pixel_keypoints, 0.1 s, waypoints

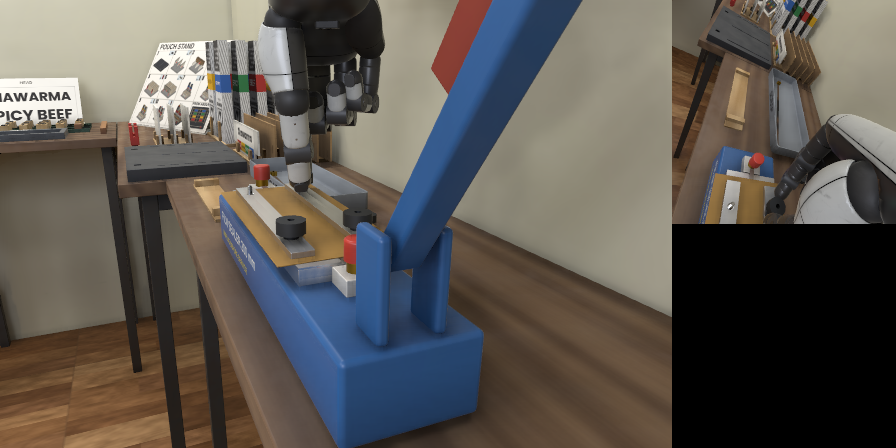R -34 -60 514, 0 95 31, 4 -31 95, 7, tips 21 45 177, 22 86 179, 8 62 105, -14 57 94, -30 56 85. Base. Camera 205, 0 -95 -31

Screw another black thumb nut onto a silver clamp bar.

R462224500464414507466408494t501510497i501491497m501500496r500500496l500500496 B500500500
